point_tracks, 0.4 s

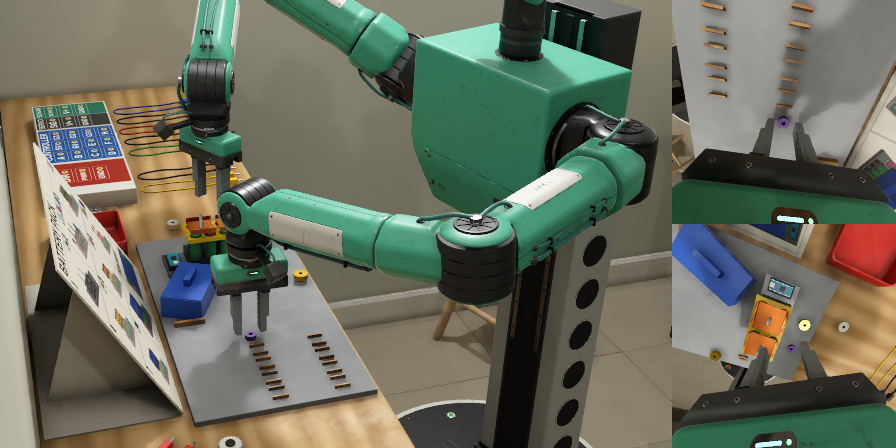R -220 -53 1786, -3 89 46, -75 -33 57, 46. L -135 157 1590, -3 89 46, -95 12 -29, 28. Camera 1767, 3 -89 -46
0: (208.8, 129.8, 1.731)
1: (223.4, 198.7, 1.767)
2: (197.9, 187.2, 1.805)
10: (248.1, 256.7, 1.534)
11: (233.9, 325.4, 1.583)
12: (263.7, 320.8, 1.597)

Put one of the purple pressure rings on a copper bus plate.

0: (214.6, 125.4, 1.750)
1: (230.8, 191.4, 1.795)
2: (201.8, 184.5, 1.816)
10: (248.2, 256.6, 1.534)
11: (234.0, 325.3, 1.583)
12: (263.8, 320.7, 1.597)
